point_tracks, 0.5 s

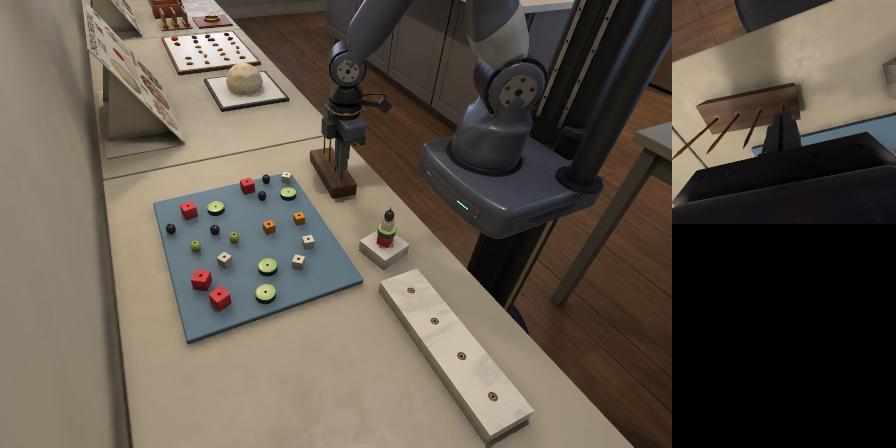R 12 -137 928, -4 74 67, 43 62 -66, 3. Base. Camera 590, 5 -75 -66
0: (343.4, 113.1, 0.848)
1: (338.2, 159.6, 0.935)
2: (342.7, 164.9, 0.920)
base: (0.000, 0.000, 0.000)

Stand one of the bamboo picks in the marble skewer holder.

0: (343.9, 109.3, 0.843)
1: (338.8, 156.7, 0.930)
2: (342.9, 161.4, 0.916)
